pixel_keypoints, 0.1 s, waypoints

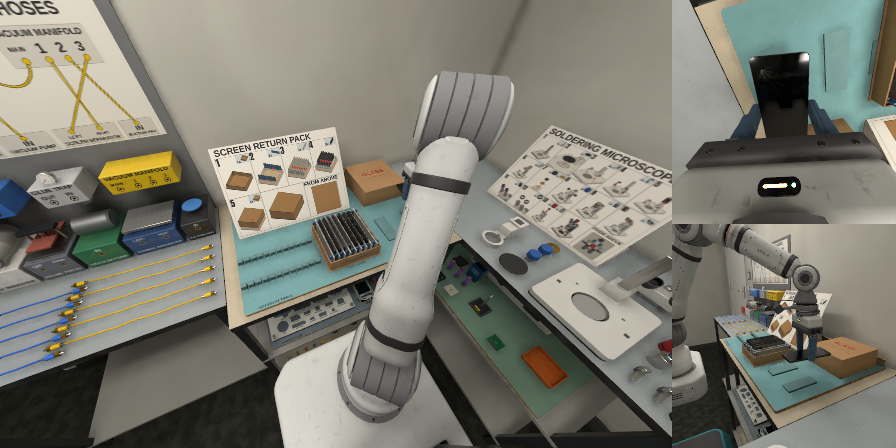R 274 -104 780, 0 69 73, -96 19 -18, 67. Base. Head -23 46. Camera 612, 0 -69 -72

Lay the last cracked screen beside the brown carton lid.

R583407508584451502563453513
